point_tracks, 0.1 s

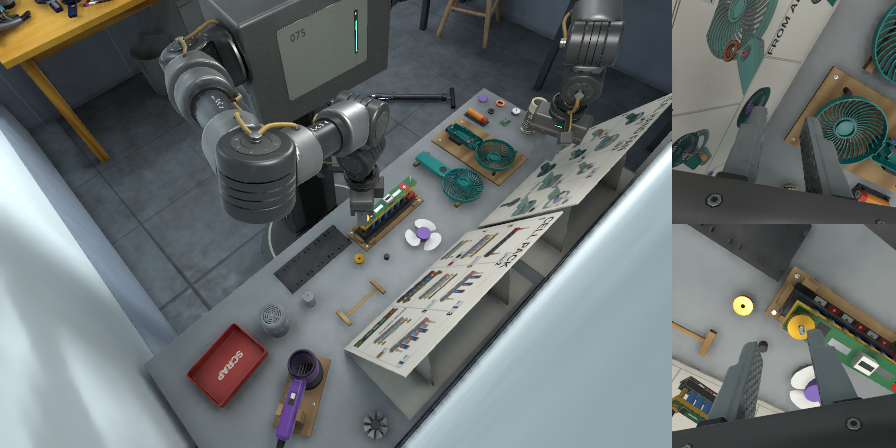R 59 -26 935, 6 52 85, 3 -86 52, 36. L 492 -170 988, 6 52 85, -86 -41 31, 28. Base. Camera 924, -6 -52 -85
0: (360.6, 179.0, 0.833)
1: (361.3, 222.3, 0.921)
2: (361.1, 201.1, 0.950)
10: (563.3, 113.2, 0.886)
11: (532.7, 147.6, 0.995)
12: (553.1, 154.7, 0.980)
base: (0.000, 0.000, 0.000)

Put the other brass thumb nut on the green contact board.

0: (357.5, 186.8, 0.824)
1: (362.7, 229.1, 0.912)
2: (354.1, 208.8, 0.940)
10: (563.2, 113.2, 0.886)
11: (532.6, 147.6, 0.995)
12: (553.0, 154.7, 0.980)
